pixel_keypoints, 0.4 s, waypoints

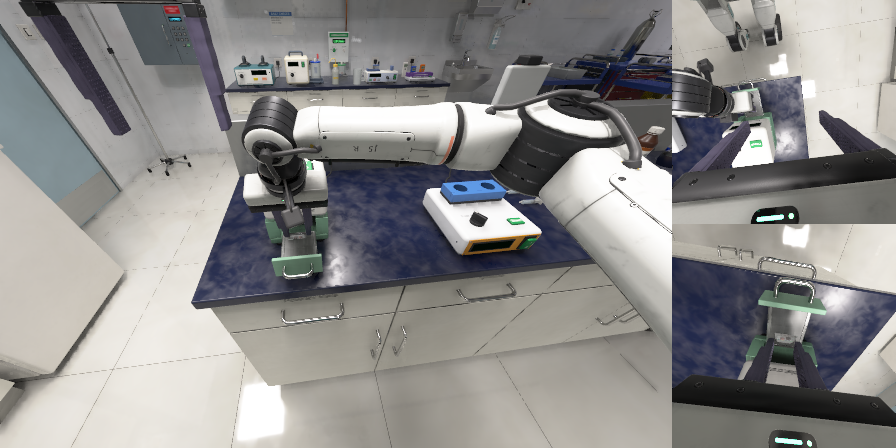R -86 12 497, -4 47 88, -99 9 -10, 37. L -228 -142 311, 0 75 66, -99 9 -10, 128. Camera 431, 0 -75 -66

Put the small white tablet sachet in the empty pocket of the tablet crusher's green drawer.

R455481514473521510451524512 L281165500
